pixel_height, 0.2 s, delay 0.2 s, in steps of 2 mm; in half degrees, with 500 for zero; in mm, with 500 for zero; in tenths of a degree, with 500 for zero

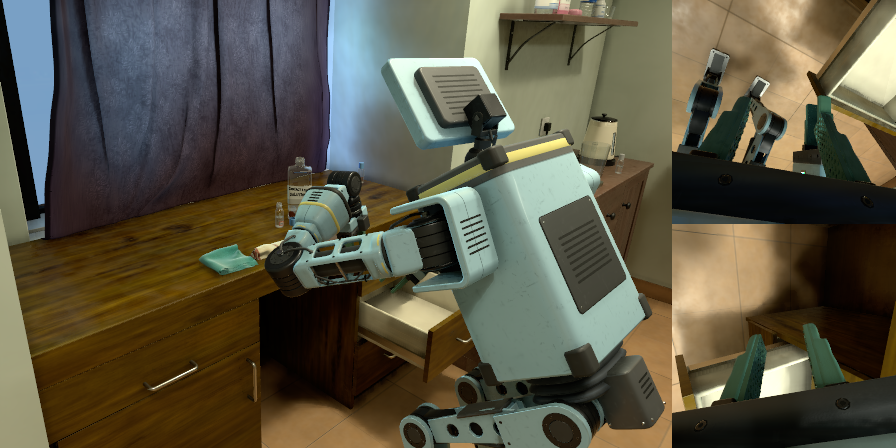R 183 711 1384, -51 82 27, -72 -58 39, 36. L 83 593 1334, 23 97 6, 44 -16 88, 60. Base. Camera 1399, 1 36 93, 100 -4 0

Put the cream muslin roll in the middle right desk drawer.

L357252403 B543533509
